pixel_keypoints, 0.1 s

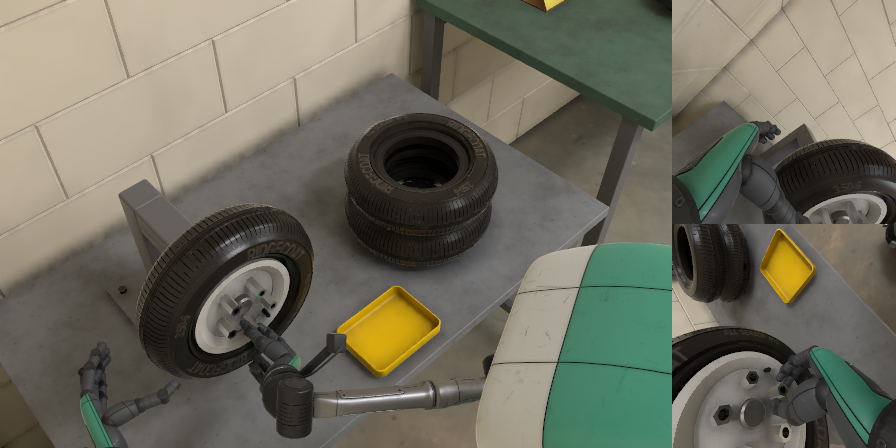R -133 171 1181, -65 -54 54, 38 38 84, 24, tips 15 28 125, 23 66 126, 6 66 126, -10 41 66, -22 39 59. L -294 211 1086, 48 -65 58, 87 33 -36, 96, tips 15 21 118, 21 -115 119, 4 -115 120, -13 -116 117, -28 -113 96. Base. Camera 1208, -4 -67 -74

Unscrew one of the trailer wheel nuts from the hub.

R463729501417647506418667496t500504500i500493500m500494500r500500500l500500500 L247809500t500499500i500500500m500501500r500500500l500501500 B500500500
